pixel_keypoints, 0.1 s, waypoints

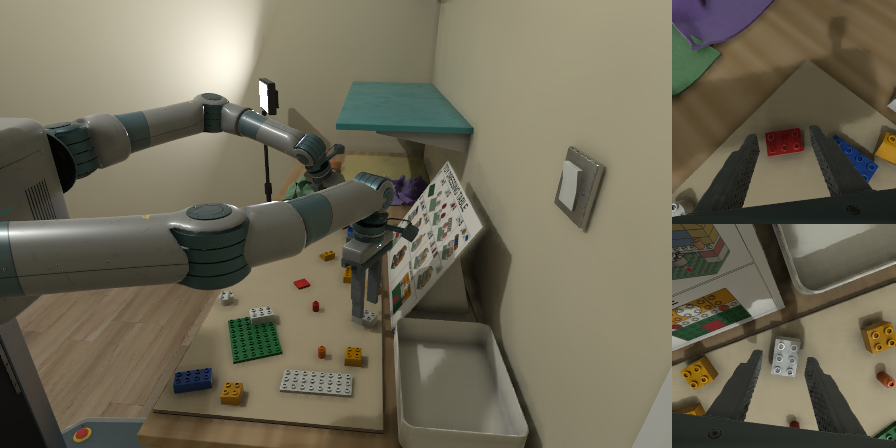R 64 174 902, -1 90 43, -56 35 -75, 52. L 16 -41 1320, 34 63 70, 71 31 -63, 61. Base. Camera 1384, 2 -90 -44

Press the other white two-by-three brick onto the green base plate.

R531546499 L492443509514486510496475509 B500500500
